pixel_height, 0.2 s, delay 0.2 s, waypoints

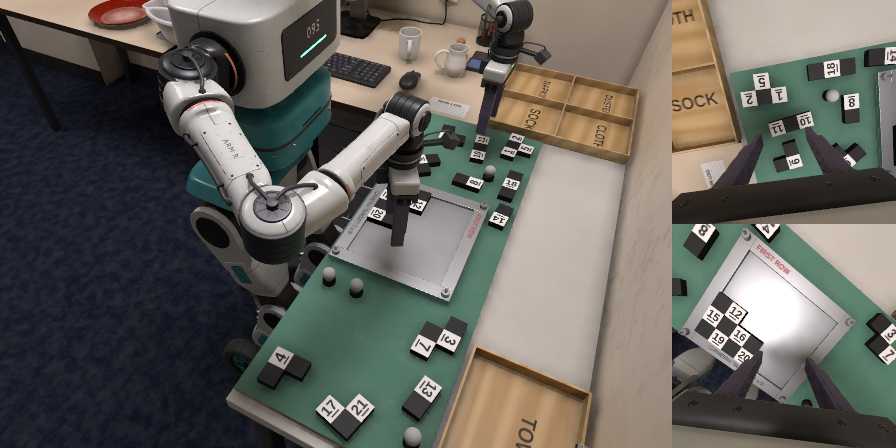R 114 697 670, 0 100 1, 4 1 -100, 78. L 375 691 1025, 0 100 0, -49 0 -87, 77. Base. Camera 788, 0 72 69, 100 1 0

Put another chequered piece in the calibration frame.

R390238092500534500500 L486119098 B500500500
